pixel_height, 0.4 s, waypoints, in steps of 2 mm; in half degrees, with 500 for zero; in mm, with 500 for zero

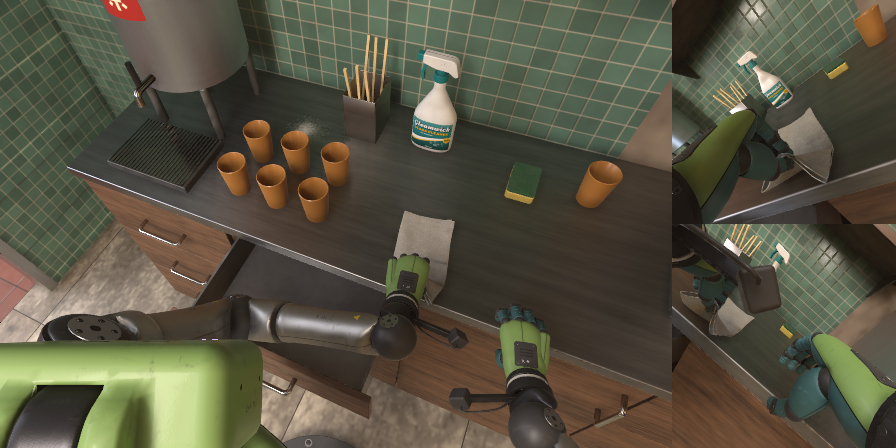R 251 801 287, 9 89 44, 17 -45 88, 49, tips 15 15 125, 22 79 125, 4 79 126, -13 79 122, -28 82 109. L 113 821 425, 13 88 46, -25 47 -85, 0, tips 13 -38 125, 18 -51 126, 3 -49 126, -13 -47 122, -27 -49 109. Camera 1771, -5 82 56, 100 7 0

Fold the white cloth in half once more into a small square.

R501335485500500500499t500500500i500500500m500500500r500500500l500499500 L422247483472500509500t505475490i501515494m501506497r500500500l500500500
